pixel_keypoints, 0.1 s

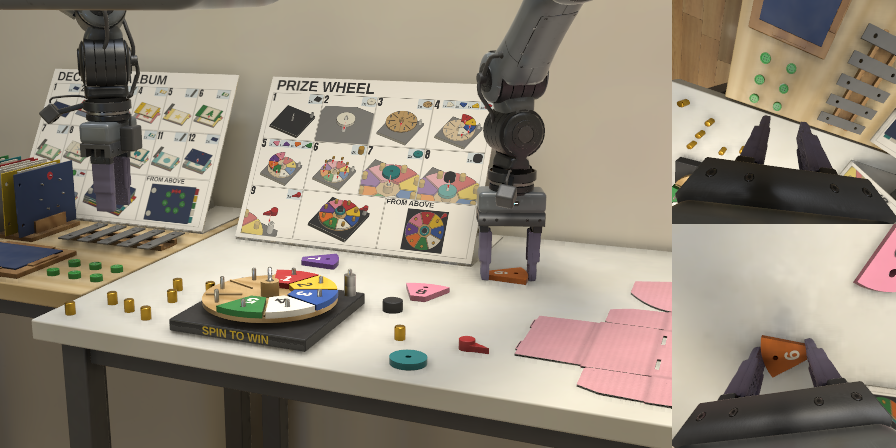R 254 69 1387, 1 97 25, -100 -1 7, 57. L -338 -36 1427, 1 97 25, 23 -24 94, 38. Base. Camera 421, -1 -97 -24

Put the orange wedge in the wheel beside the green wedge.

R670434495690554497645553493 L273346500287457500270469500 B500500500
